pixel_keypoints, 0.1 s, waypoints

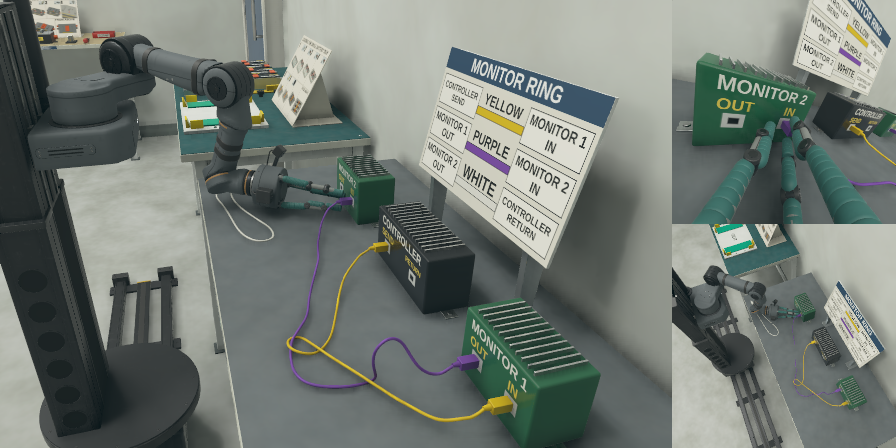R 5 -60 1256, 97 18 -15, -2 -58 -81, 28. Base. Camera 560, 0 -89 -45

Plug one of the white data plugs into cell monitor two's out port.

R445443501 B500500500
